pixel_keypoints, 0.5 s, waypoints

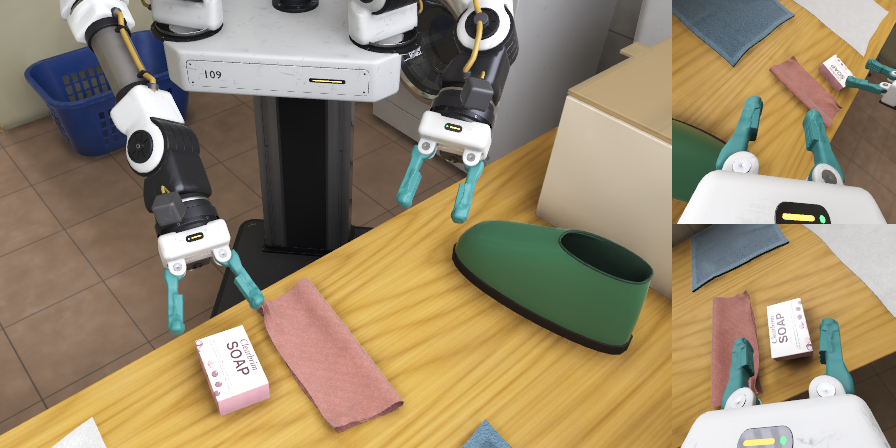R -128 92 706, 35 91 -23, -91 27 -32, 72. L 104 -24 709, -33 94 -13, -91 -28 30, 45. Camera 1467, 1 -75 -66

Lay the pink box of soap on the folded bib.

R363553506437686506355729506 L629314500
